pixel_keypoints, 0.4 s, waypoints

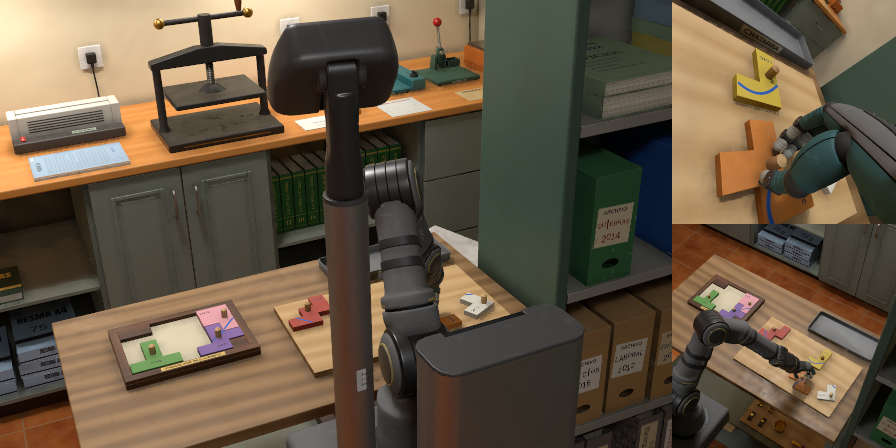R 192 181 1811, 5 90 44, 34 -42 84, 24, tips 13 21 104, 17 57 105, 4 59 105. Base. Camera 1851, -5 -90 -44

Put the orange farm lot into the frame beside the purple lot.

R590552500588632503592621496t500507500i500492500m500491500 B500500500
